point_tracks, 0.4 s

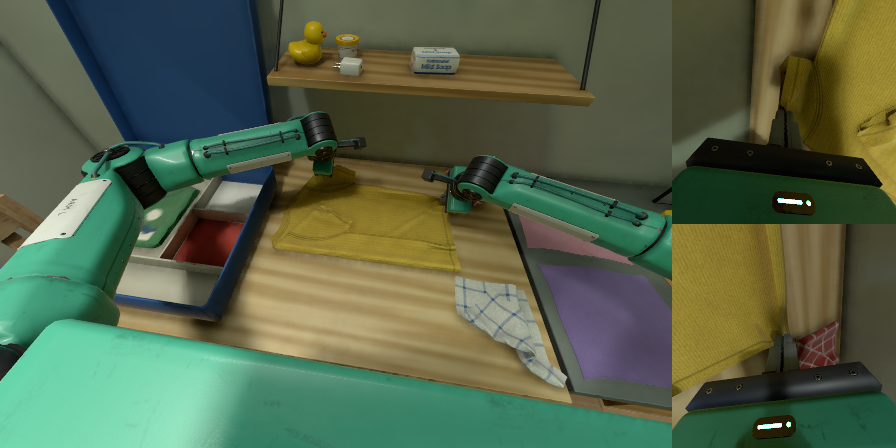R 314 -74 713, 8 9 99, 13 -99 8, 2. L -21 -175 744, 8 9 99, -12 99 -8, 2. Base. Head 9 52. Camera 561, 0 -62 -79
0: (462.1, 187.6, 0.594)
1: (443.9, 201.1, 0.712)
2: (444.6, 193.7, 0.714)
10: (322.9, 149.4, 0.625)
11: (327.7, 168.3, 0.743)
12: (328.5, 161.3, 0.744)
base: (0.000, 0.000, 0.000)
head: (0.152, 0.899)

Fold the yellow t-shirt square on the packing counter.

0: (463.8, 194.8, 0.582)
1: (445.4, 202.9, 0.701)
2: (446.2, 195.8, 0.701)
10: (318.3, 156.7, 0.581)
11: (324.8, 171.2, 0.700)
12: (325.6, 164.2, 0.700)
head: (0.149, 0.899)
